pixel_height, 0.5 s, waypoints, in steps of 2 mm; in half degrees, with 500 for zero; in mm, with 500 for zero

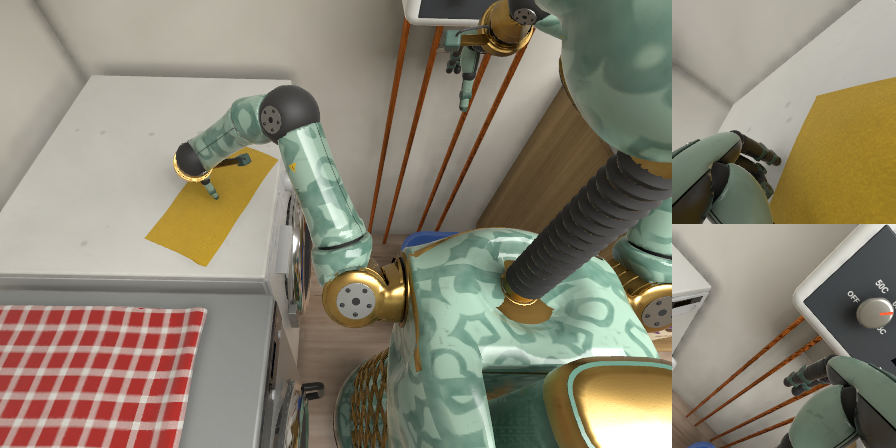R 205 347 507, 0 100 0, 1 0 100, 81, tips 13 -10 103, 18 89 104, 3 90 105. L -269 575 495, -5 100 7, 58 9 -81, 58, tips 15 8 102, 13 -89 104, 5 -36 62. Camera 1439, 2 83 56, 100 -2 0

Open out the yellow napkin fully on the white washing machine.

R457084546 L210177432501540500498t502498501i500499500m500500500
